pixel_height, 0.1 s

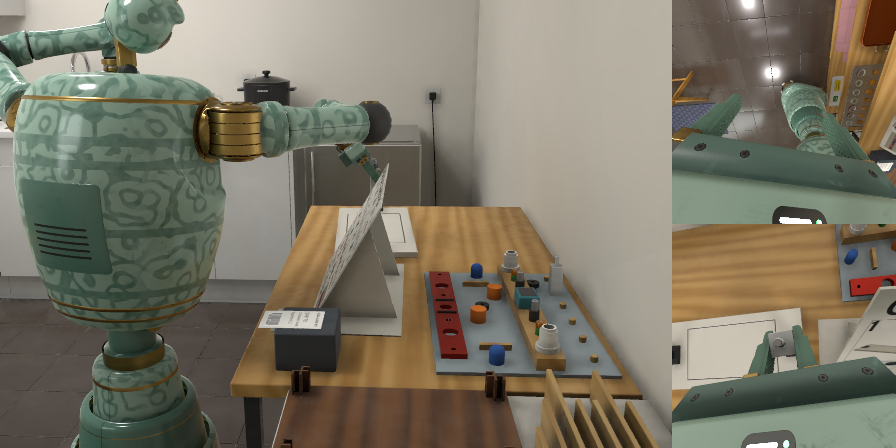R 102 402 1757, 59 81 4, 7 0 -100, 24. L -558 241 1801, 0 100 0, 92 0 -38, 110. Base. Camera 609, 0 28 96, 100 2 0

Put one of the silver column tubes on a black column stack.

R377178207500500501510 L121117369 B500500500
